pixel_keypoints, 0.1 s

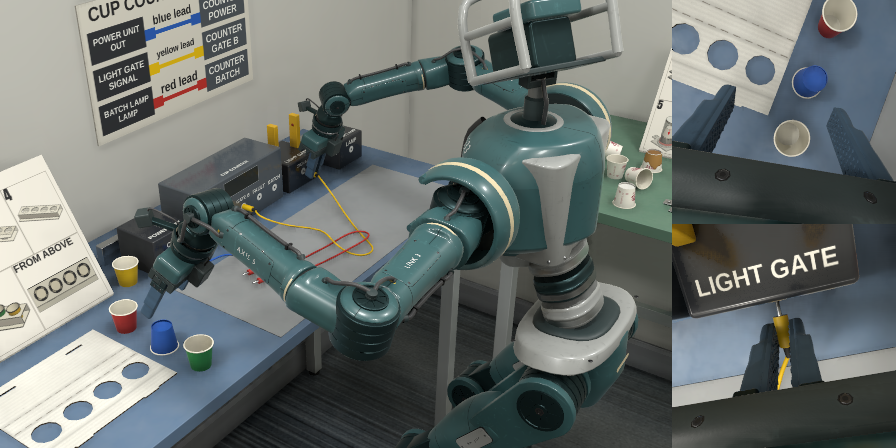R -55 -127 2055, -25 73 63, 59 -41 70, 11. L -280 117 1412, -43 65 62, 44 -44 78, 80. Base. Camera 940, -2 -87 -49

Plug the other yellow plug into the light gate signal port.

R487359501473421503478417499 L354536500347583500311629500 B500500500
